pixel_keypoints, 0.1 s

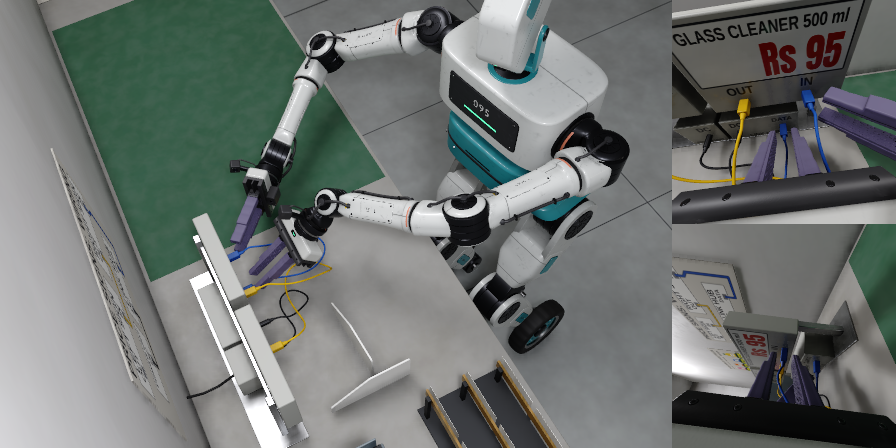R -219 42 1653, -29 82 -50, 10 55 83, 28. L -175 121 1662, -65 64 41, -43 -75 49, 28. Base. Camera 1522, -8 -53 -85

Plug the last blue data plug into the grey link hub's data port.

R425445508405499508410515508 L466508485429547485438572485 B500500500
